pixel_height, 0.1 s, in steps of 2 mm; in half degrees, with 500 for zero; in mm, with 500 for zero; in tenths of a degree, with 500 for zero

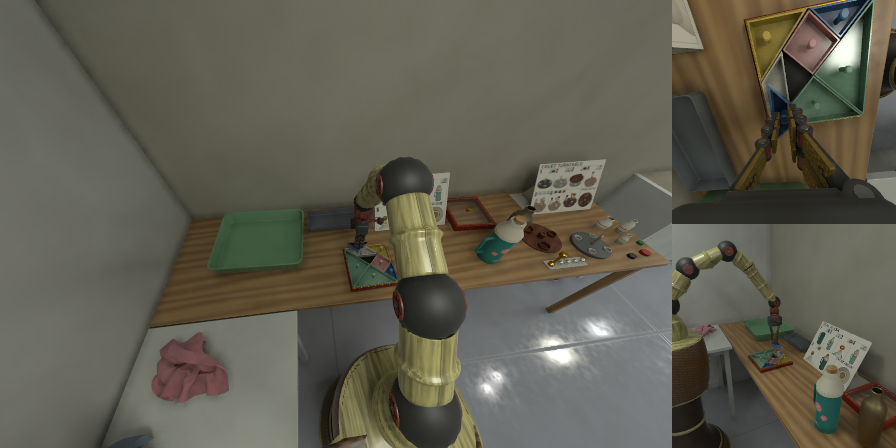R 110 876 643, -1 100 1, 3 1 -100, 12. Base. Camera 1779, 0 75 66, 100 0 0

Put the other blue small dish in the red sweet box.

R366246449499492499488 B500500500
